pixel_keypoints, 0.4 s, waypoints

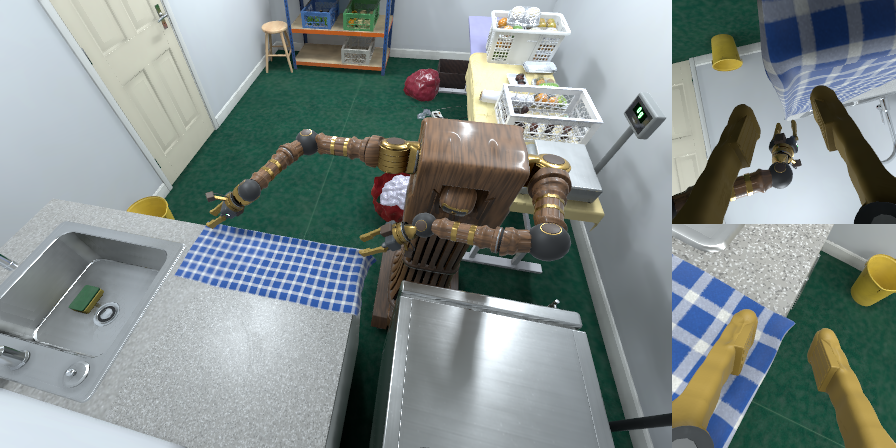R -442 -21 1103, -76 43 49, -4 -78 62, 42. L 95 70 1005, -78 32 53, -10 78 -61, 42. Camera 1796, -4 -61 -79

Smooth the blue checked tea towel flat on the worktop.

R398461445376497449383475462 L582517452547551450547522460
